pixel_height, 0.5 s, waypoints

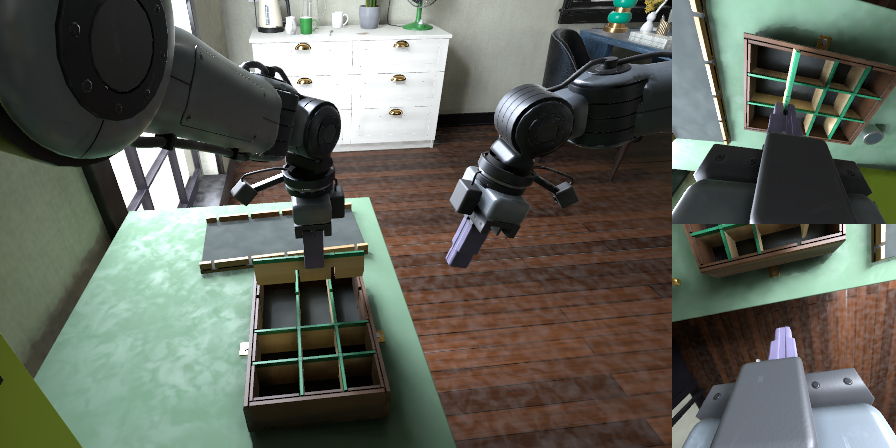R 176 370 447, -25 97 -3, -11 0 99, 0. L -35 391 473, 1 100 0, 12 0 -99, 4. Camera 518, 0 57 82, 100 0 0

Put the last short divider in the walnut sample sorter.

R458256148500500500500 L311262119500500501496
